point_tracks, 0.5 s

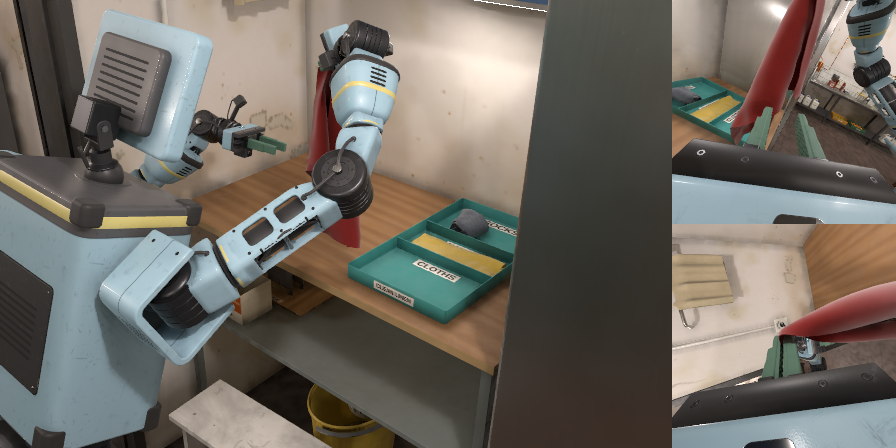R -24 -347 1565, -39 0 92, 34 93 15, 2. L -143 -182 1723, 86 30 -42, -50 26 -83, 33. Base. Camera 969, 0 -88 -47
0: (346.3, 51.7, 1.455)
1: (322.3, 58.7, 1.564)
2: (325.8, 68.3, 1.567)
10: (235.3, 134.5, 1.773)
11: (268.9, 148.8, 1.701)
12: (281.4, 145.0, 1.745)
base: (0.000, 0.000, 0.000)

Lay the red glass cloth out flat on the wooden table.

0: (346.4, 51.7, 1.454)
1: (322.5, 59.0, 1.563)
2: (325.7, 68.0, 1.567)
10: (255.4, 137.4, 1.754)
11: (283.9, 152.3, 1.669)
12: (298.3, 150.1, 1.707)
